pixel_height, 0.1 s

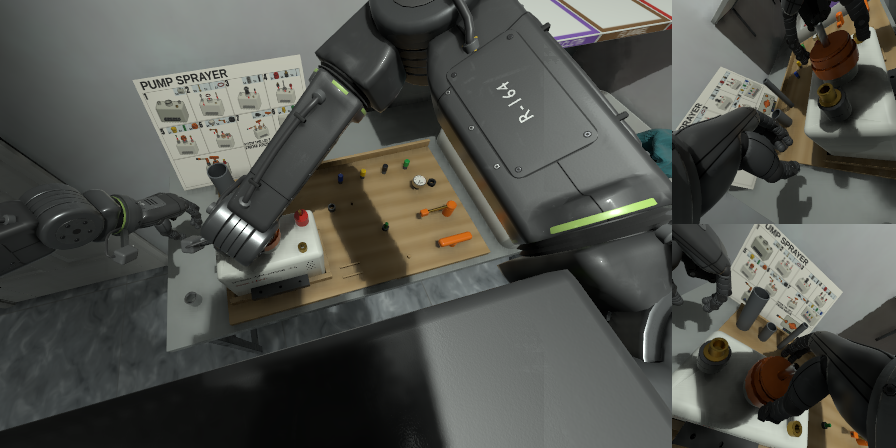R -143 467 243, -5 100 -2, -10 1 100, 69, tips 13 -2 104, 20 80 105, 5 80 105, -8 34 53, -18 33 48. L -301 492 257, 0 100 0, -57 0 -82, 21, tips 12 -23 105, 20 -56 105, 5 -56 105, -8 -34 55, -18 -33 50. Base. Head -15 61. Camera 683, 0 88 48, 100 0 0

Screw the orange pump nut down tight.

R260228216501447499499t500501500i500500500m501500500r500500501l500500502 L187228191500500500501t500500500i500500500m500500500r500500500l500500500 B500500500
